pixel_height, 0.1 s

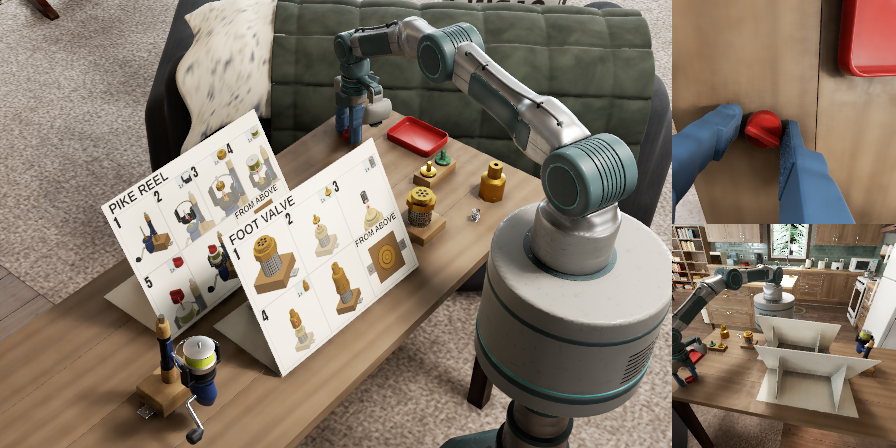R 90 1396 1938, 4 100 -7, 53 -9 -84, 44. Base. Camera 1410, 2 66 75, 100 -3 0

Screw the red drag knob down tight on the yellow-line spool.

R353137012500500500500 B500500500
